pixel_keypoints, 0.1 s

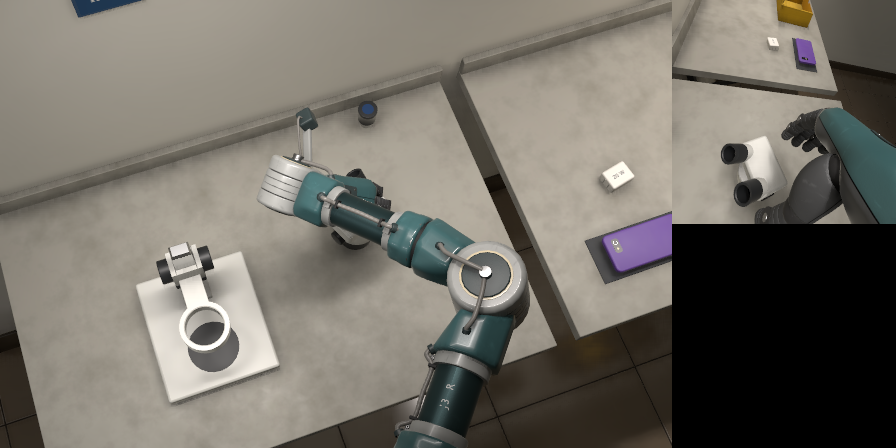R 16 -45 1456, -11 6 99, 99 11 10, 82, tips 15 -2 124, 21 95 126, 4 95 125, -13 96 122, -27 96 107. Base. Camera 2373, 3 -35 -94

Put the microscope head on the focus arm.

R525442507487445508546470505t500500500i500500500m500500500r500500500l500500500 B500500500
